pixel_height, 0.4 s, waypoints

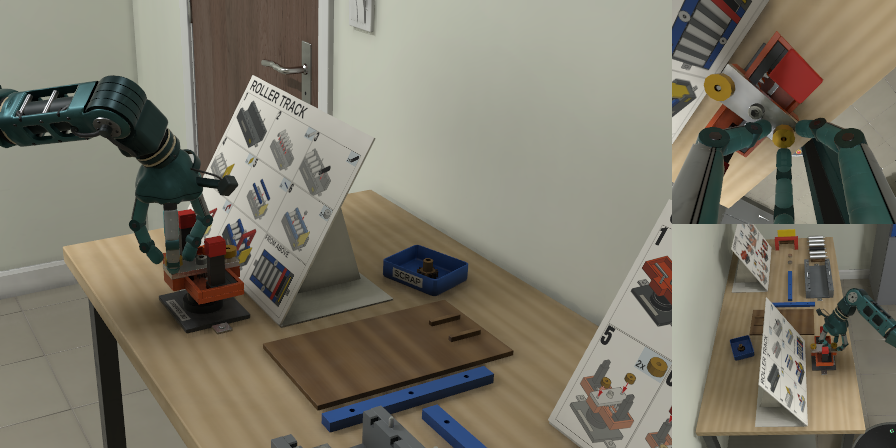R -228 550 1202, 0 100 0, -75 -1 -66, 32, tips 0 -25 153, 21 12 153, -21 12 152. Base. Camera 646, 0 38 92, 100 -1 0

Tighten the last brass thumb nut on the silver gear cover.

R172255095501454500501t500501500i500500500m499500500 B500500500
